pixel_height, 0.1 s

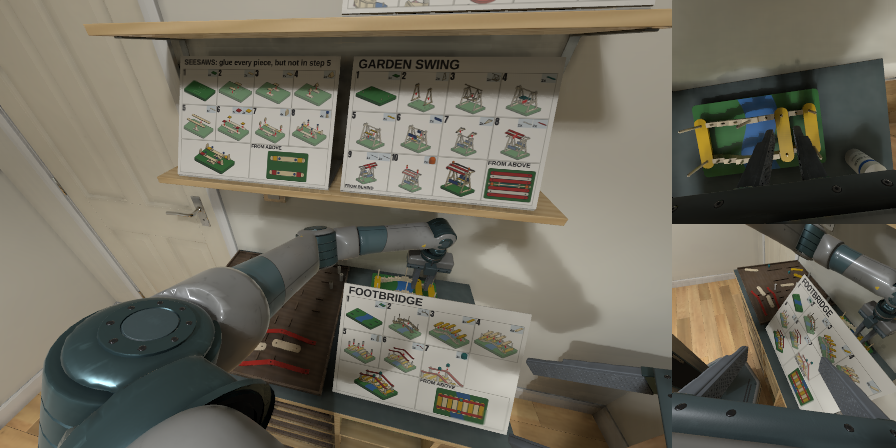R 270 397 122, -53 71 47, 66 0 75, 113. L 290 670 552, 3 99 13, 98 0 -21, 30. Base. Head 42 36. Camera 741, 0 59 81, 100 0 0

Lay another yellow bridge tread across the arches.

R531402344500500500500 L416280092 B500500500
